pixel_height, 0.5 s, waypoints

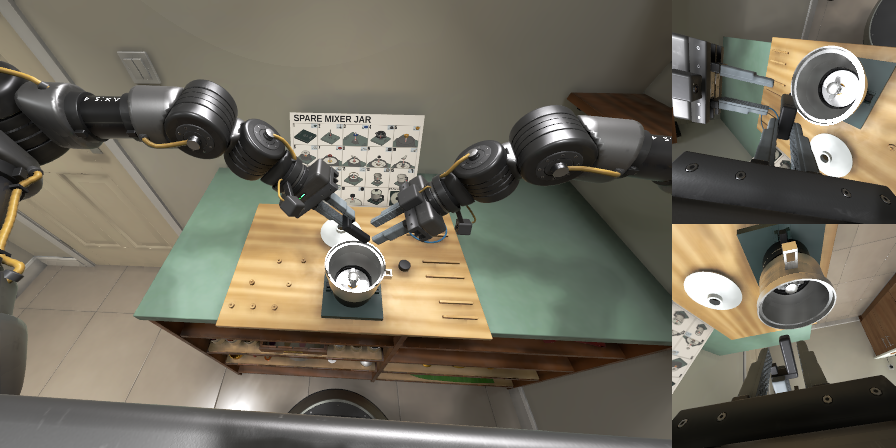R 87 386 315, -70 72 3, -3 2 -100, 34. L 17 368 337, 70 71 -2, -71 70 3, 17. Base. Camera 621, 0 76 65, 100 0 0

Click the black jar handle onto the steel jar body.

R433219225498501469500 L358221245495455523484 B500500500
